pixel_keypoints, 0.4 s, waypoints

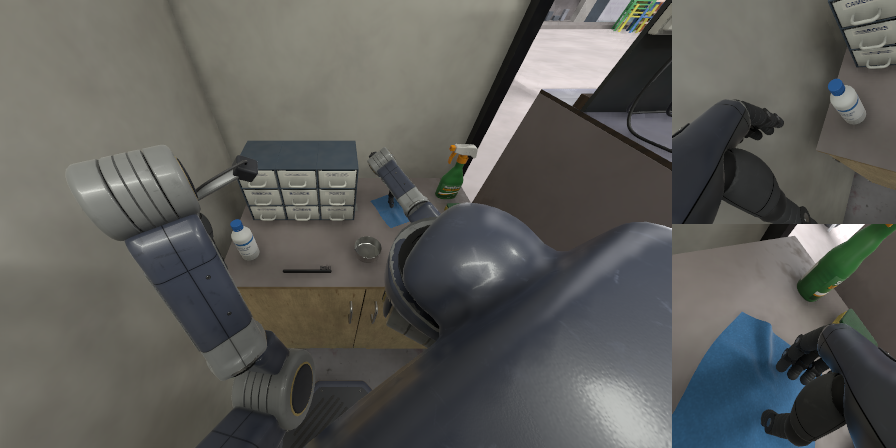R 241 -80 859, 0 69 72, 94 -24 23, 42, tips 15 18 124, 21 75 125, 4 75 125, -13 76 121, -27 78 109. L -235 43 407, 0 67 74, 71 53 -47, 96, tips 15 12 123, 21 -106 124, 4 -106 125, -13 -107 122, -28 -104 102. Head -45 48. Camera 614, 0 -67 -75

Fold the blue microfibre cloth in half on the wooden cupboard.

R566432510551474508567467512i500500500m500500500r500499501l500500500 L335460500386563500358508500
